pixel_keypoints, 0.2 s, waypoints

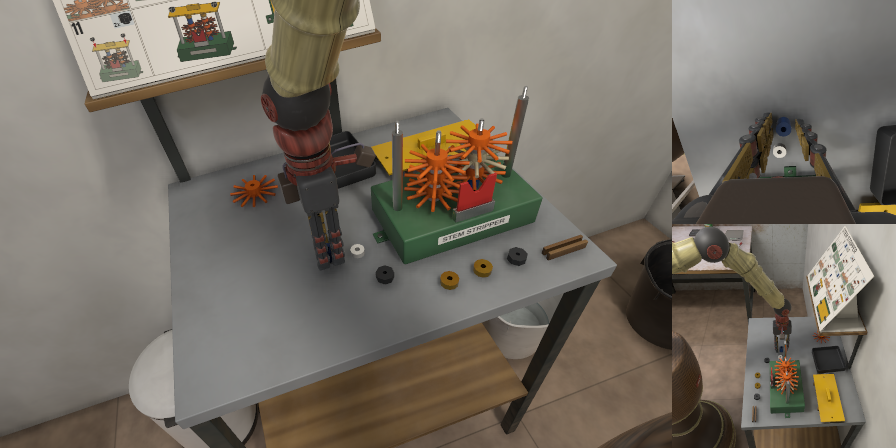R -17 39 697, 11 70 70, -30 -65 70, 37. Base. Camera 545, -11 -70 -71

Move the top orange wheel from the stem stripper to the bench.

R479453500494552497484515502 B500500500
